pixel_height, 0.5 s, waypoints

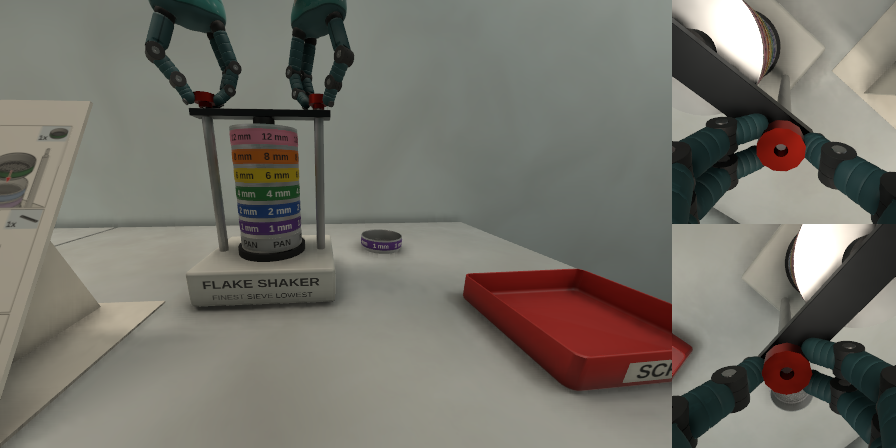R -25 -101 380, 0 100 0, -74 0 67, 20, tips 0 -19 145, 12 19 146, -12 18 146. L -196 -101 369, 2 100 1, -76 2 -65, 20, tips 0 19 145, 12 -18 147, -12 -18 146. Base. Head -16 14. Camera 200, 0 25 97, 100 0 0

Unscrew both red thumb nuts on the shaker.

R319095303500377500485t500518493i500487495m500487495 L203093302498378498485t500483493i500515494m500515494 B500500500 E501500
